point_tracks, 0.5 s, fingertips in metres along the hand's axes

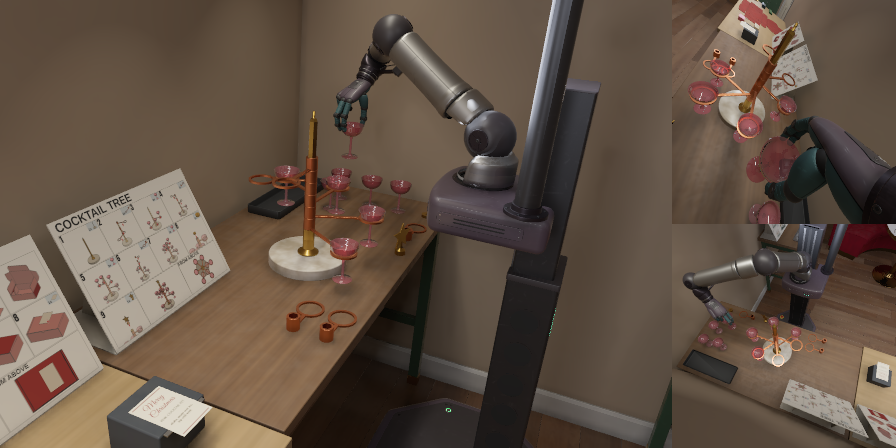R 49 -298 1773, -6 91 40, -74 23 -63, 66, tips 15 6 124, 24 87 125, 6 87 125, -10 42 56, -22 41 51. Base. Camera 775, 6 -91 -41
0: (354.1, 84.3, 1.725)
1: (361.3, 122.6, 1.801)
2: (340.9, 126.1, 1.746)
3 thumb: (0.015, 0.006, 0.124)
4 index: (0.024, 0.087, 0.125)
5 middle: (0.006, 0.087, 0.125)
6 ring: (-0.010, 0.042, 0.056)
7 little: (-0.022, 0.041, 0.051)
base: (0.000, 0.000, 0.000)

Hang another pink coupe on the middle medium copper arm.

0: (325.9, 73.5, 1.671)
1: (330.8, 113.4, 1.746)
2: (316.1, 117.0, 1.692)
3 thumb: (0.016, 0.018, 0.124)
4 index: (0.023, 0.081, 0.125)
5 middle: (0.006, 0.080, 0.124)
7 little: (-0.021, 0.041, 0.052)
base: (0.000, 0.000, 0.001)
